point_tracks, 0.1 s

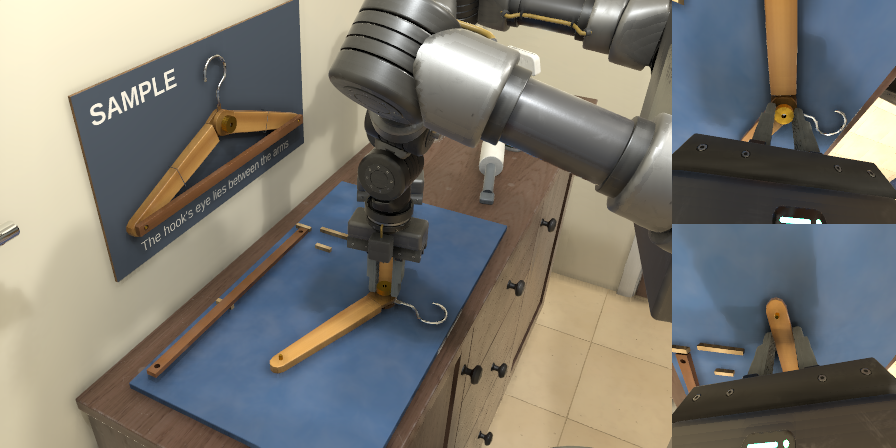R 93 13 1132, 1 83 56, 99 5 -9, 26. L 76 95 982, 0 83 56, 94 19 -29, 25. Camera 675, 0 -83 -56
0: (389.9, 171.7, 1.065)
1: (374.1, 229.6, 1.134)
2: (400.0, 231.0, 1.130)
10: (387.4, 219.7, 0.915)
11: (397.8, 287.0, 0.976)
12: (370.3, 280.6, 0.988)

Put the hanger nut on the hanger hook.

0: (389.8, 171.7, 1.065)
1: (381.4, 229.9, 1.133)
2: (392.6, 230.5, 1.131)
10: (387.1, 220.0, 0.914)
11: (388.5, 287.5, 0.975)
12: (380.3, 280.9, 0.988)
